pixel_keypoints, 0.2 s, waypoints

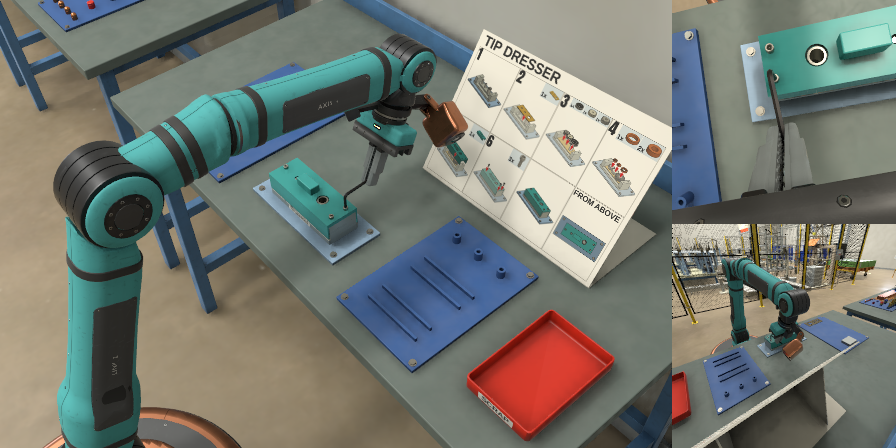R 64 -87 1346, -25 84 48, -64 -51 57, 4. Camera 1018, -7 -69 -72

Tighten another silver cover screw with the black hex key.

R562358484541445490537436490
